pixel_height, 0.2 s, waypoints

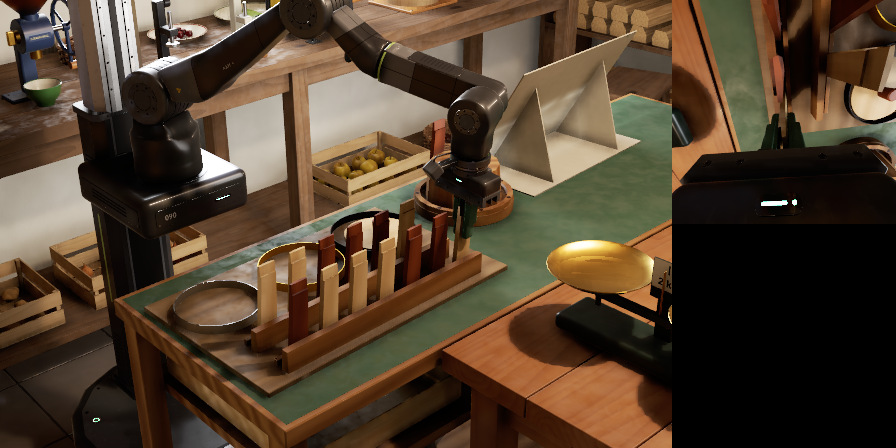R 198 828 1608, -6 100 6, -67 -8 74, 9. Base. Camera 936, -2 45 89, 100 4 0

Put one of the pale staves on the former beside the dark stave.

R463220124500500500491 B500500500
